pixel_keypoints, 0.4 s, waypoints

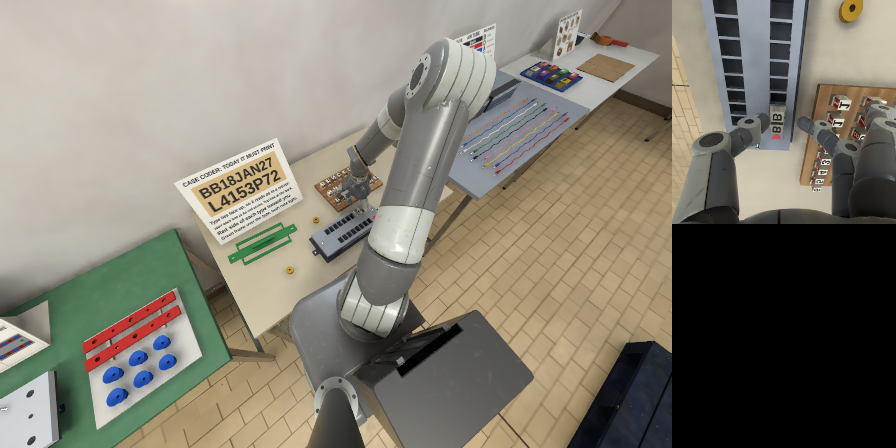R 81 -79 967, -1 52 85, -61 -68 41, 36, tips 0 -31 176, 30 110 169, 0 29 178, -30 110 169. Base. Camera 872, 0 -53 -85

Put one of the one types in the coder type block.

R505428533509464527500449531t500498500i500514489m500502500r500514489 B500500500
